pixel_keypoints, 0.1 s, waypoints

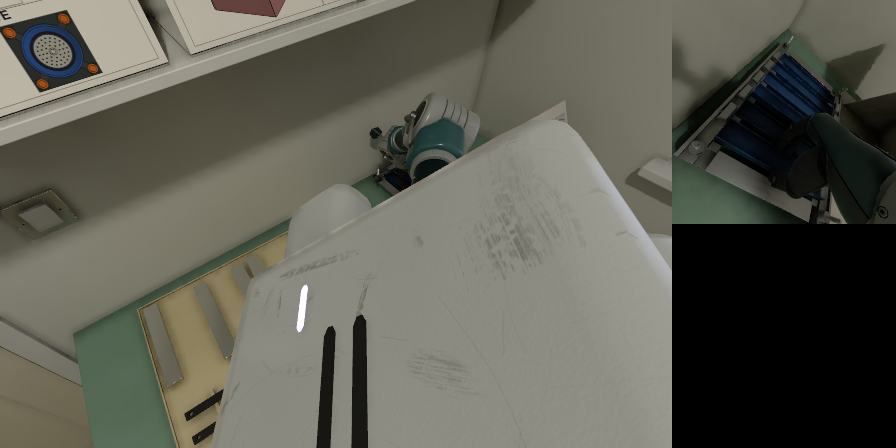R 224 -116 1092, -3 70 71, 83 -38 40, 29, tips 16 24 125, 24 68 126, 6 68 125, -10 43 56, -22 42 51. Base. Camera 1649, -7 -65 -76

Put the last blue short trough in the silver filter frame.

R578394499567445502575439497t500504500i500498500m500499500r500499500l500500500 B499500500
